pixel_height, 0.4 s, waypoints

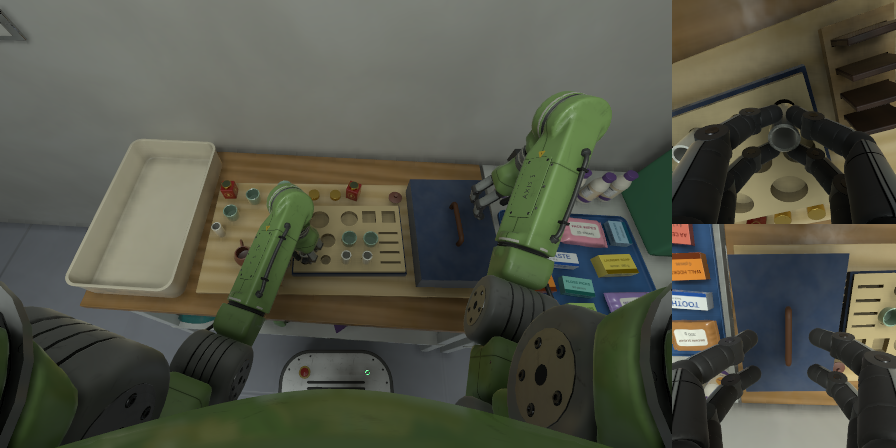R 351 585 350, 0 100 0, -100 0 0, 43, tips 18 -30 147, 18 30 147, -18 30 147, -18 -30 147. L -88 769 319, 1 100 2, -94 1 35, 2, tips 19 9 146, 18 -9 147, -18 -10 146, -18 10 146. Base. Head 0 62. Camera 865, 0 88 47, 100 0 0

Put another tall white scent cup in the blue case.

R492207279500500500501t500500500i500501500m500501500r500501500 L303254082500500500498t500499500i500502499m500502499r500498500 B500500500
